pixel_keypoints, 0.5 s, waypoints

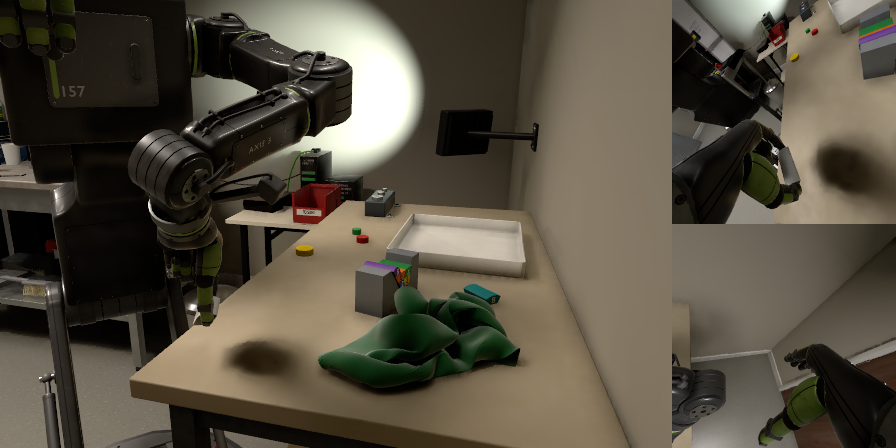R -231 -149 404, 0 97 26, 49 23 -84, 96, tips 15 -12 123, 21 106 124, 4 106 125, -13 107 122, -28 104 102. L -168 106 655, 0 97 26, 16 25 -95, 33, tips 15 -13 124, 15 -79 125, 6 -44 66, -10 -40 59, -21 -39 54. Base. Camera 346, 0 -97 -26

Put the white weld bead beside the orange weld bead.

R198078501220236501221220501 L399413505411552525396542488t501485498i501515498m500499497r500498496l500499498 B500500500
